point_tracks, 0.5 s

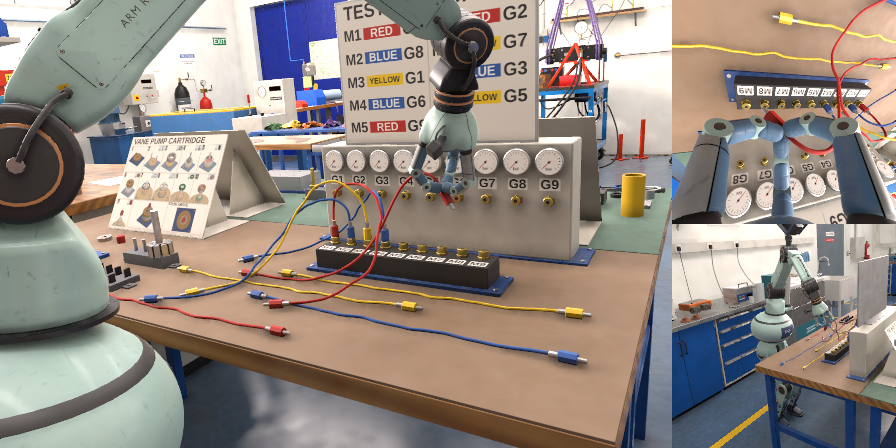R 180 -57 917, 0 83 55, -58 -45 68, 4, tips 0 -10 129, 10 2 133, -10 2 133. Base. Camera 1179, -9 -96 -25
0: (449.5, 123.3, 0.851)
1: (446.2, 192.5, 0.909)
2: (436.2, 186.7, 0.925)
3: (0.000, -0.010, 0.129)
4: (0.010, 0.002, 0.133)
5: (-0.010, 0.002, 0.133)
base: (0.000, 0.000, 0.000)

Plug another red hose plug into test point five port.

0: (433.5, 140.3, 0.888)
1: (418.9, 193.8, 0.975)
2: (413.6, 186.0, 0.985)
3: (0.000, -0.009, 0.129)
4: (-0.002, -0.001, 0.125)
5: (0.002, -0.001, 0.125)
